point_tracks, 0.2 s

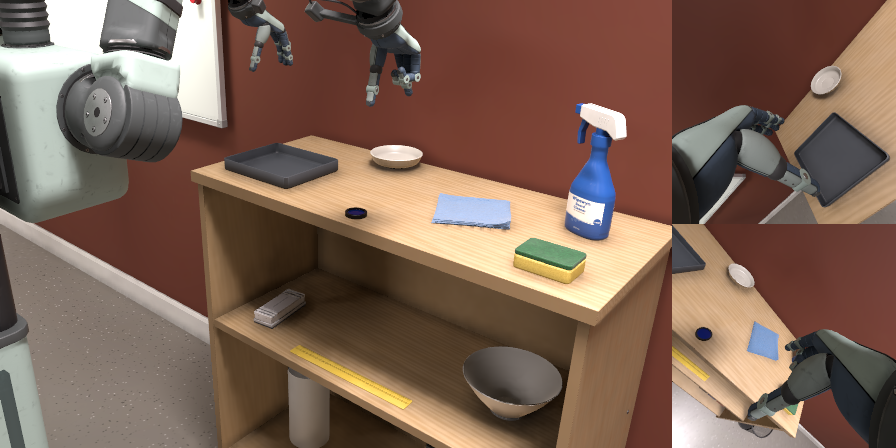R 84 -197 1020, -1 92 39, 66 -29 70, 60, tips 13 -11 103, 13 88 104, 5 37 66, -8 34 60. L -131 -326 1358, -1 92 39, -65 29 -70, 81, tips 13 10 103, 18 -89 104, 3 -89 105, -11 -90 102. Camera 1361, 1 -92 -39
0: (393.7, 11.5, 0.973)
1: (373.8, 97.9, 0.992)
2: (405.4, 89.7, 1.048)
3: (0.013, -0.011, 0.103)
4: (0.013, 0.088, 0.104)
5: (0.005, 0.037, 0.066)
6: (-0.008, 0.034, 0.060)
10: (268.7, 0.5, 1.310)
11: (252.0, 65.7, 1.323)
12: (287.8, 59.6, 1.393)
13: (0.013, 0.010, 0.103)
14: (0.018, -0.089, 0.104)
15: (0.003, -0.089, 0.105)
16: (-0.011, -0.090, 0.102)

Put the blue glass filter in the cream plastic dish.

0: (393.5, 11.6, 0.973)
1: (373.9, 97.9, 0.992)
2: (405.3, 89.7, 1.048)
3: (0.013, -0.010, 0.103)
4: (0.014, 0.089, 0.104)
5: (0.005, 0.036, 0.063)
6: (-0.008, 0.034, 0.055)
